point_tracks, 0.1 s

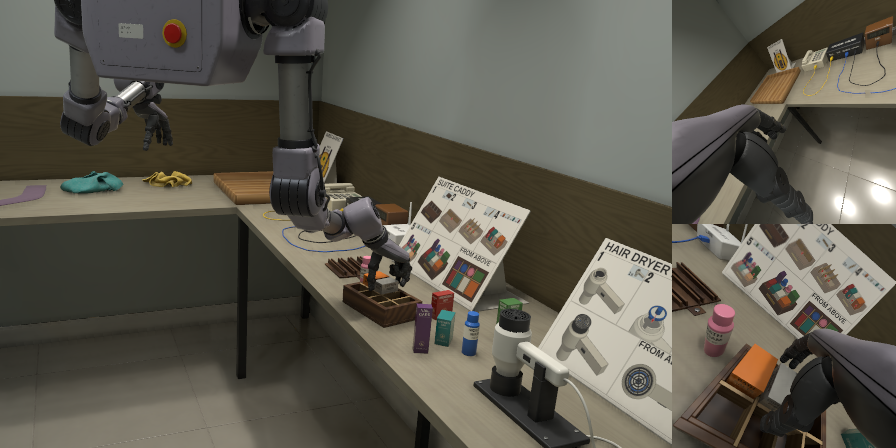R 129 151 1674, -7 95 30, 83 -11 54, 76, tips 15 1 124, 25 92 126, 5 92 126, -11 40 65, -27 38 59. L -542 -242 1980, -5 96 28, -30 25 -92, 96, tips 15 12 123, 26 -105 124, 5 -106 125, -16 -106 122, -40 -102 103. Base. Camera 668, 5 -96 -28
0: (389.7, 237.6, 1.638)
1: (370.1, 284.8, 1.648)
2: (399.9, 279.0, 1.700)
3: (0.015, 0.001, 0.124)
4: (0.025, 0.092, 0.126)
5: (0.005, 0.092, 0.126)
6: (-0.011, 0.040, 0.065)
7: (-0.027, 0.038, 0.059)
10: (155.2, 103.1, 1.947)
11: (145.2, 145.8, 1.926)
12: (166.5, 140.6, 2.033)
13: (0.015, 0.012, 0.123)
14: (0.026, -0.105, 0.124)
15: (0.005, -0.106, 0.125)
16: (-0.016, -0.106, 0.122)
17: (-0.040, -0.102, 0.103)
base: (0.000, 0.000, 0.000)

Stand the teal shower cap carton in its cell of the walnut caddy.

0: (389.8, 237.0, 1.638)
1: (370.4, 284.2, 1.648)
2: (399.7, 278.4, 1.699)
3: (0.015, 0.002, 0.124)
4: (0.024, 0.092, 0.126)
6: (-0.012, 0.040, 0.065)
10: (155.2, 103.2, 1.947)
11: (145.1, 145.8, 1.926)
12: (166.5, 140.7, 2.033)
